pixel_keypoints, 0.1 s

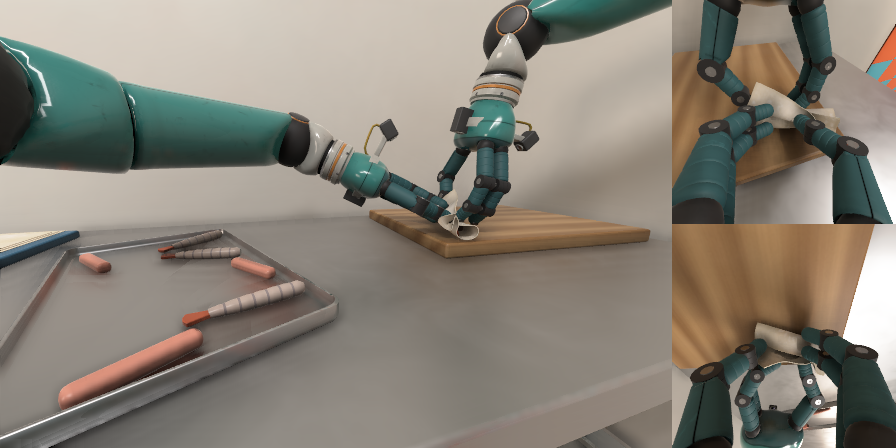R 180 -23 392, -23 95 20, 17 25 -95, 38, tips 0 -28 146, 12 27 147, -12 27 146. L 147 -18 383, 90 44 1, -10 24 -96, 22, tips 0 19 145, 12 -19 146, -12 -20 146. Base. Head -18 12. Camera 957, 0 -98 -21

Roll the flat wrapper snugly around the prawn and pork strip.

R650350477606470512638486447t500487500i500513500m500515500 L527426499605486494596476505t500500500i500501499m500501499 B500500500
